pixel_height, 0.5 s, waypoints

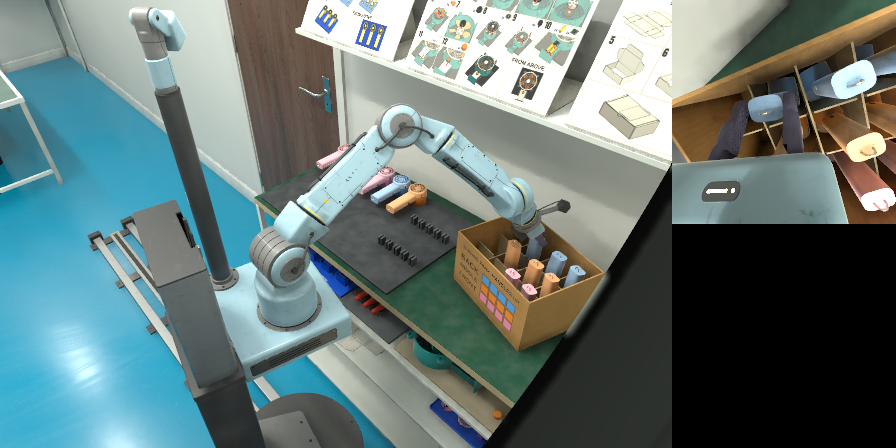R 474 920 1024, 54 84 10, 22 -3 -97, 41. Base. Camera 1085, -4 63 78, 100 7 0

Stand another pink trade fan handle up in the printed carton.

R523220211493480509500 B500500500
